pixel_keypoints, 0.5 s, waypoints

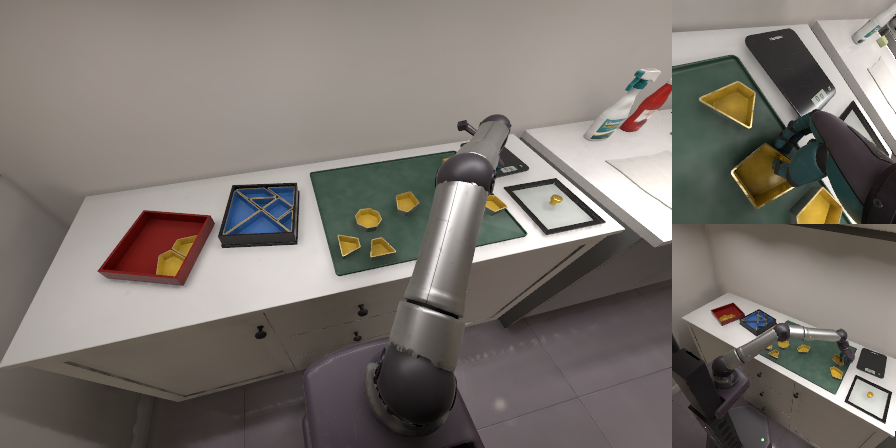R 483 -159 932, -15 71 69, 80 -33 51, 14, tips 15 32 124, 24 62 125, 6 61 125, -10 40 66, -21 39 59. Base. Camera 652, 0 -63 -77

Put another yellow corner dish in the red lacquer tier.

R654386502633433504636431499t500503500i500496500m500496500r500500500l500500500 B500500500
